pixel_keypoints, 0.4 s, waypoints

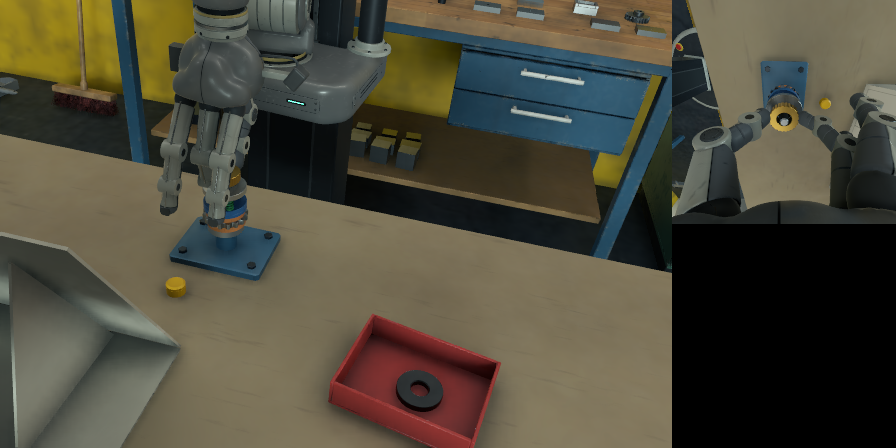R -143 -75 807, -8 81 59, -27 55 -79, 35, tips 0 -30 175, 30 94 176, 0 29 178, -30 95 176. Camera 565, 8 -80 -59

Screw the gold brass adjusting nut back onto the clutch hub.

R385281502402408485372416519t500516495i500500500m500474491r500500500
